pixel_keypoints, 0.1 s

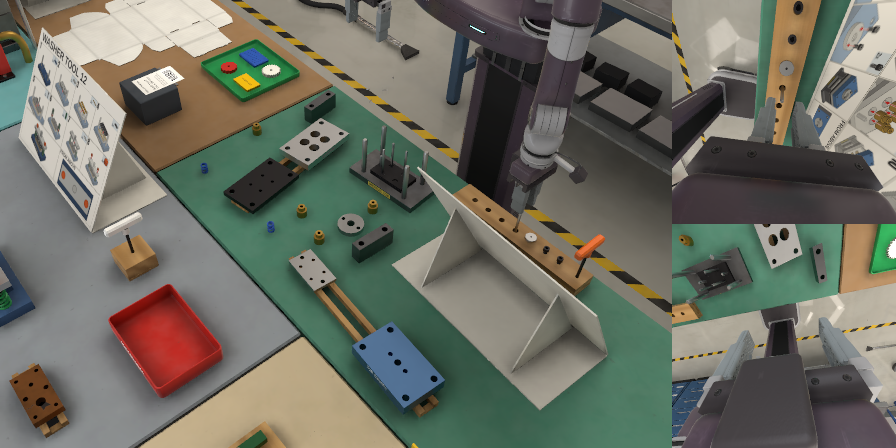R 70 -454 1525, 0 67 74, -62 -58 52, 94. L 393 -46 1398, 0 67 74, -77 47 -43, 26. Base. Camera 1974, 0 -67 -74

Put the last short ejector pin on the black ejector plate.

R531136500546219500514188500 L698404502 B500500500
